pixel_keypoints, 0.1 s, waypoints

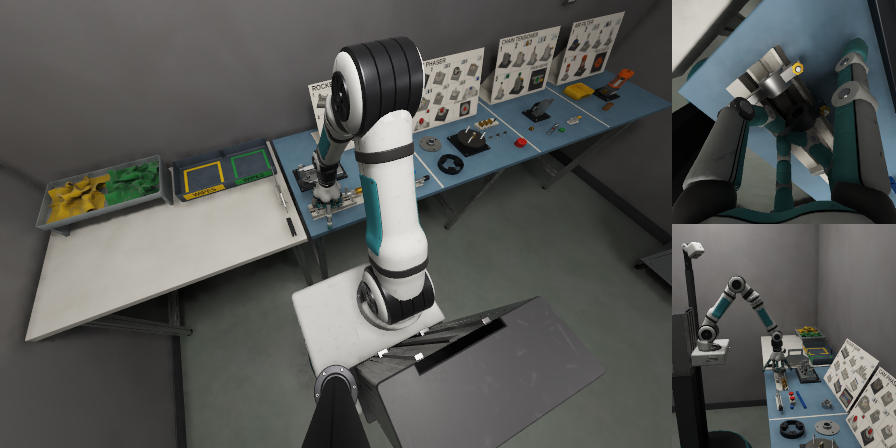R -32 -74 912, 0 50 87, 92 -33 19, 8, tips 0 -12 133, 95 -31 143, 6 10 133, -7 10 133, -96 -31 142. Base. Camera 783, 0 -50 -87

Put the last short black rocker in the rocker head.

R485419449485451457488449454t500514488i505499496m493487488r510487488l502501502 B500500501
